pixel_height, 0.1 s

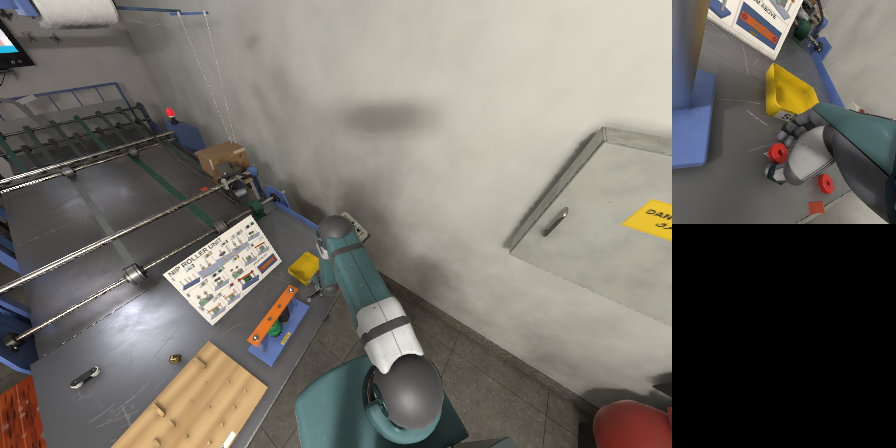R -80 976 561, 0 100 0, -37 0 93, 41, tips 15 20 124, 24 76 126, 6 76 125. Base. Camera 993, 0 69 72, 100 0 0

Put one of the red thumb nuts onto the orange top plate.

R318289017500500500507t500495500i500501500m500502501 B500500500
